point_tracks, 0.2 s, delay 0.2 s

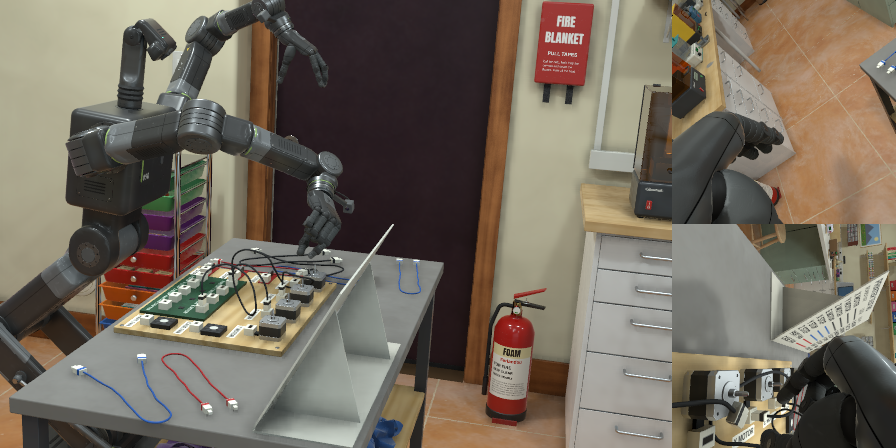R -61 59 1930, -52 81 -25, 59 13 -80, 14, tips 15 27 125, 15 67 126, 6 44 74, -10 40 66, -21 39 59. L -95 -389 2438, -5 97 25, -97 -10 20, 96, tips 15 12 123, 21 -106 124, 4 -106 125, -13 -107 122, -28 -104 102. Base. Camera 1498, 5 -97 -25
0: (335.8, 205.3, 1.961)
1: (302.4, 249.1, 1.944)
2: (311.2, 251.5, 1.917)
3: (0.015, 0.027, 0.125)
4: (0.015, 0.067, 0.126)
5: (0.006, 0.044, 0.074)
6: (-0.010, 0.040, 0.066)
7: (-0.021, 0.039, 0.059)
10: (301.9, 35.3, 2.408)
11: (279.5, 78.7, 2.449)
12: (320.6, 81.7, 2.426)
13: (0.015, 0.012, 0.123)
14: (0.021, -0.106, 0.124)
15: (0.004, -0.106, 0.125)
16: (-0.013, -0.107, 0.122)
17: (-0.028, -0.104, 0.102)
base: (0.000, 0.000, 0.000)

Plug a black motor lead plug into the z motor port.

0: (335.0, 207.1, 1.960)
1: (301.6, 251.0, 1.944)
2: (310.4, 253.4, 1.917)
3: (0.015, 0.026, 0.125)
4: (0.014, 0.068, 0.126)
5: (0.006, 0.043, 0.074)
10: (301.9, 35.4, 2.408)
11: (279.5, 78.7, 2.450)
12: (320.6, 81.9, 2.426)
